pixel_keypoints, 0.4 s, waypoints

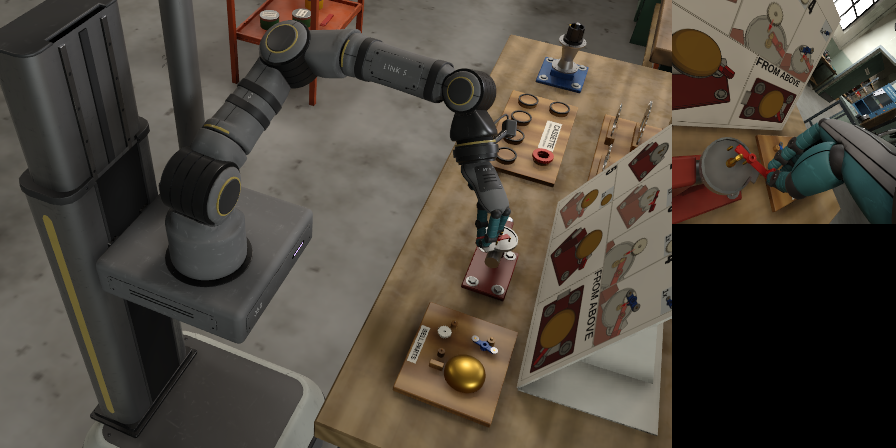R 223 18 1068, -7 78 62, 29 61 -74, 0, tips 13 32 104, 19 44 106, 3 46 105. Base. Camera 855, 4 -72 -70

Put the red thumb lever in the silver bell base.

R662425506643518503647527506t503513495i498489495m500494497 B500500500
